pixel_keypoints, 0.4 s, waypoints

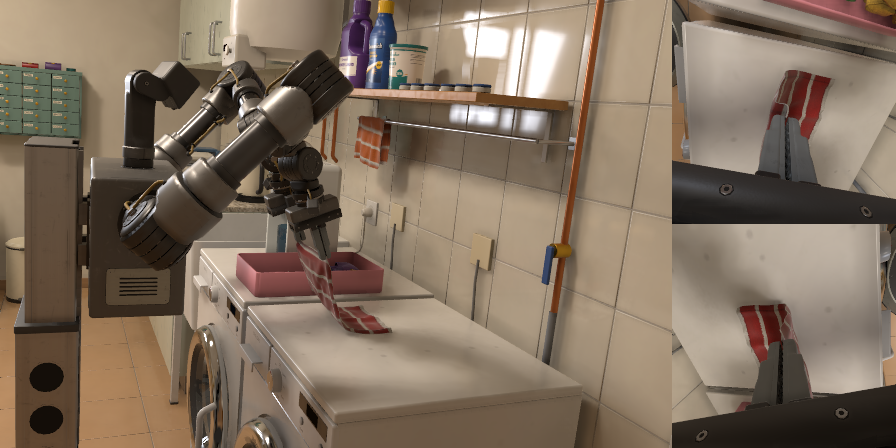R -26 65 1461, 24 93 29, -91 32 -28, 2. L -89 29 1623, 25 93 28, 91 -32 27, 2. Base. Camera 1375, 8 -98 -18

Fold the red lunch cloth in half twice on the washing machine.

R462481495473558492466560493 L439460497449529495444531496 B500500500
